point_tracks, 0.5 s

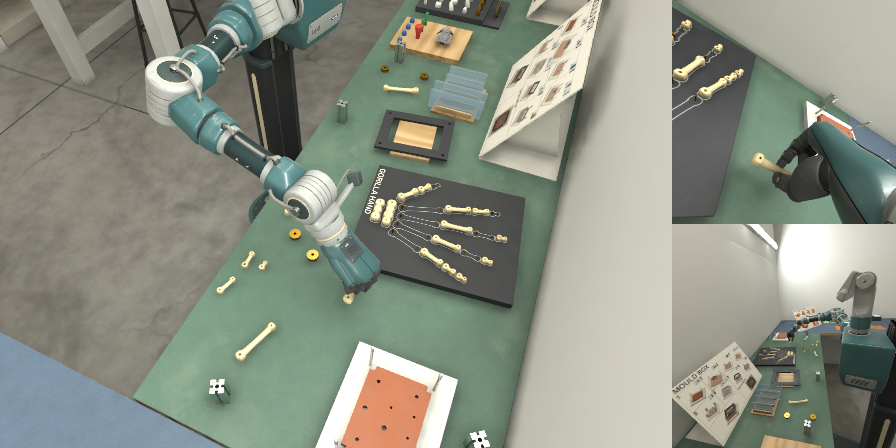R 44 115 936, -1 59 80, 77 52 -37, 0, tips 15 38 124, 17 57 126, 7 45 63, -10 43 56, -22 42 51. Base. Camera 877, -1 -60 -80
0: (361.0, 247.8, 0.840)
1: (353.5, 278.8, 0.940)
2: (361.6, 284.6, 0.933)
3: (0.015, 0.038, 0.124)
4: (0.017, 0.057, 0.126)
5: (0.007, 0.045, 0.063)
6: (-0.010, 0.043, 0.056)
7: (-0.022, 0.042, 0.051)
base: (0.000, 0.000, 0.000)

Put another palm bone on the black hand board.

0: (390.6, 212.4, 0.868)
1: (383.2, 244.1, 0.972)
2: (386.0, 252.3, 0.960)
3: (0.017, 0.051, 0.119)
4: (0.018, 0.044, 0.121)
7: (-0.022, 0.042, 0.050)
